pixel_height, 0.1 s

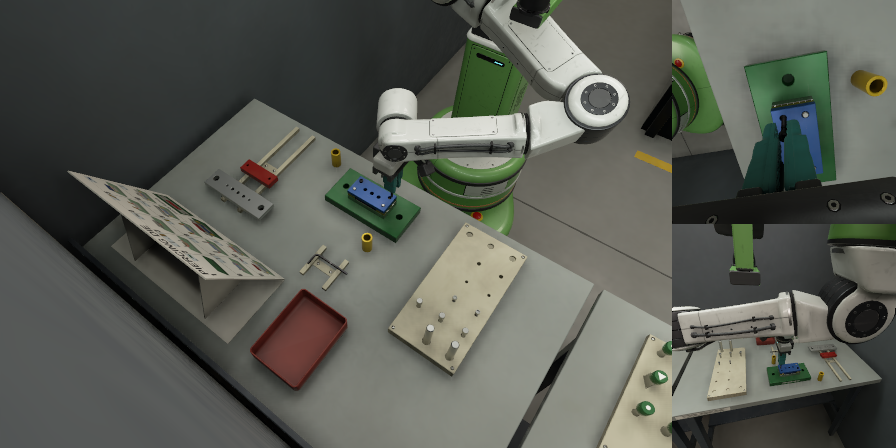R 77 871 649, 0 100 0, -61 0 -79, 9. Base. Camera 993, -5 85 53, 100 6 0

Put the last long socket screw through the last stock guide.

R389183116500500500492 B500500500
